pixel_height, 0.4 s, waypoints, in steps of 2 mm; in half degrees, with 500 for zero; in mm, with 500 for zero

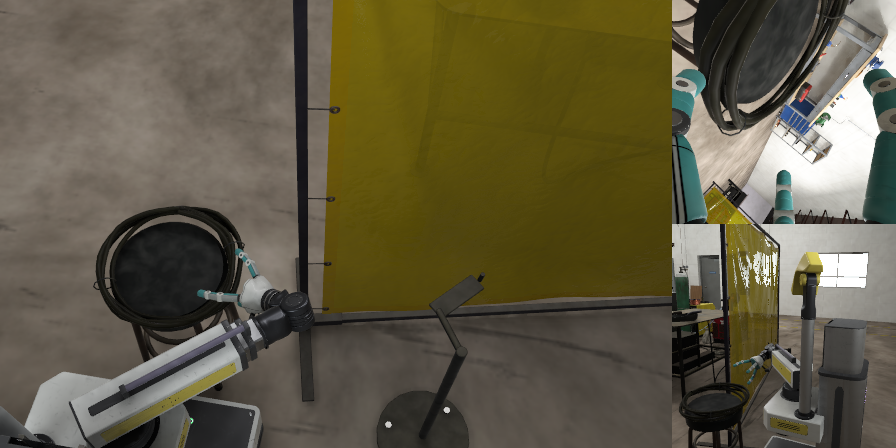R -220 1675 853, -73 44 52, -36 -90 26, 142, tips 0 -82 146, 71 41 146, -71 41 146. Camera 2379, 3 85 53, 100 -3 0

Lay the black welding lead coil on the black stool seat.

R226274375499499498500t500501500i500501500m500500500
